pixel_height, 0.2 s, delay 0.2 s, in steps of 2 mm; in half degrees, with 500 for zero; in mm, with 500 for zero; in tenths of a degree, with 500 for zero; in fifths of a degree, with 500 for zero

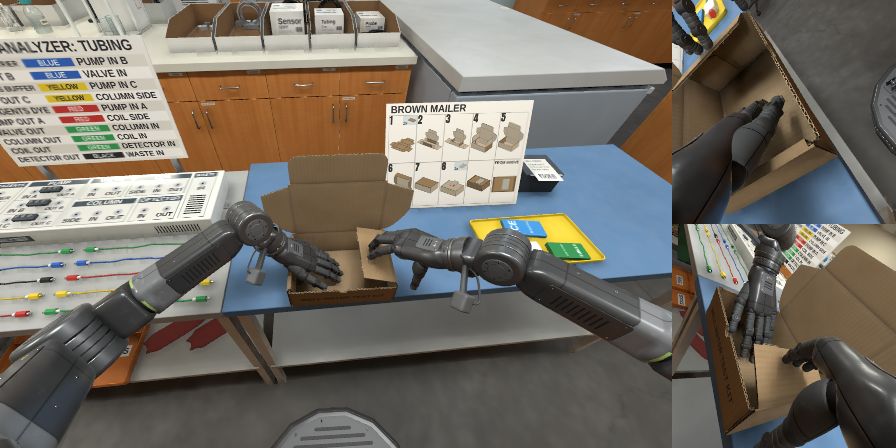R 124 507 331, -25 95 17, -79 -31 54, 96, tips 15 -12 123, 22 100 126, 4 106 125, -12 106 122, -28 104 102. L -94 588 347, -18 98 1, -98 -18 -12, 30, tips 55 -104 74, 26 -144 97, 5 -153 102, -18 -145 97, -40 -121 88. Base. Head -3 46. Camera 1397, 0 74 67, 100 0 0

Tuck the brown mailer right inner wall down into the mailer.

R389268439496488492496t500502500i499491502m500498500r500498500l500498501 L295283399497501507485t500500501i500500500m503515514r500500500l499498497 B500500500 E499500
